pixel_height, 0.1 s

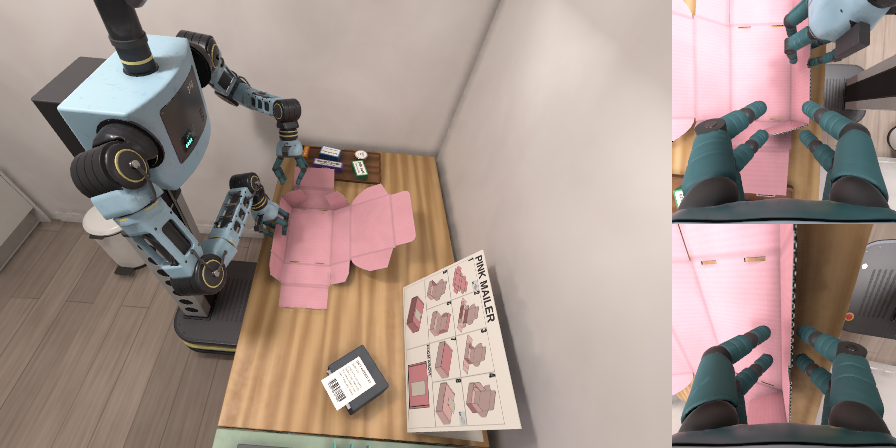R -140 890 655, 36 93 -1, -93 36 3, 26, tips 18 -21 131, 19 21 131, -19 21 131, -19 -21 131. L -103 781 788, 5 90 -43, -100 7 3, 36, tips 19 26 131, 19 -26 131, -19 -26 131, -19 26 131. Base. Camera 950, 5 79 61, 100 -6 0

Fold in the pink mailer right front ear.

R271223098506511506500t500500500i500500500m500500500r500500500 L290179167501500499501t500500500i500499500m500500501r500500500 B500500500
